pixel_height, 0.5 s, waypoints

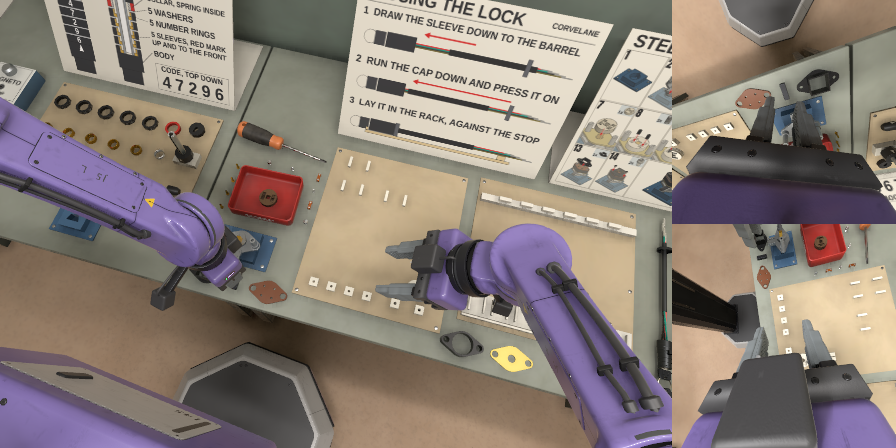R 81 610 162, -61 77 18, 28 0 96, 51. L -191 709 188, 1 100 0, -71 0 70, 28. Base. Camera 787, 0 93 36, 100 0 0

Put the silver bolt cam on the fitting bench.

R391270177 L233236087500616500510 B500500500
